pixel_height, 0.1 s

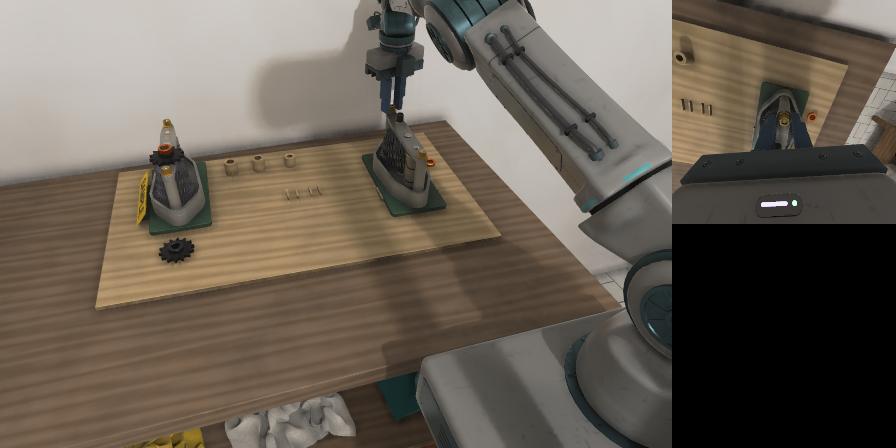R 114 467 945, 0 100 0, 85 0 53, 21. Base. Camera 613, 0 64 77, 100 1 0

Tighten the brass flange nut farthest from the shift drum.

R391103147500477500506 B500500500
